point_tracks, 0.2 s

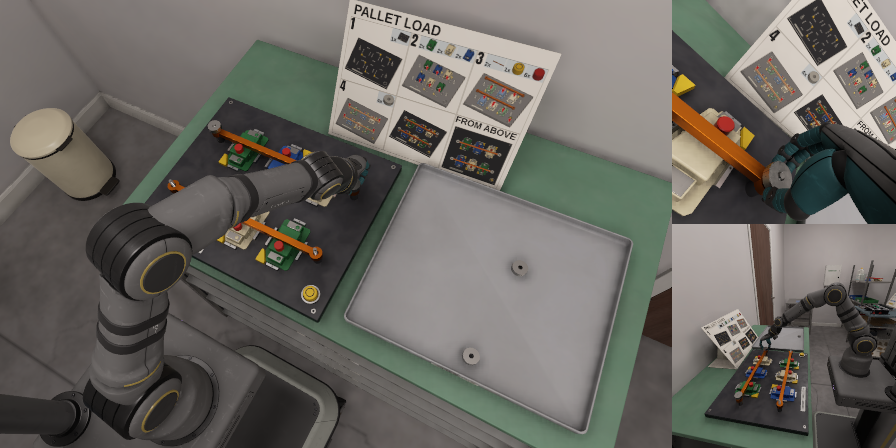R 35 -81 922, 6 44 89, 58 -75 33, 21, tips 12 24 104, 21 57 105, 5 58 104. Base. Camera 869, -7 -44 -90
0: (350.0, 150.7, 0.815)
1: (346.3, 191.5, 0.915)
2: (357.4, 177.4, 0.929)
3: (0.012, 0.024, 0.104)
4: (0.021, 0.057, 0.105)
5: (0.005, 0.058, 0.104)
base: (0.000, 0.000, 0.000)

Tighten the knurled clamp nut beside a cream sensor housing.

0: (350.0, 150.3, 0.815)
1: (346.9, 187.2, 0.920)
2: (356.8, 180.8, 0.926)
3: (0.017, 0.054, 0.090)
4: (0.018, 0.040, 0.100)
5: (0.005, 0.042, 0.098)
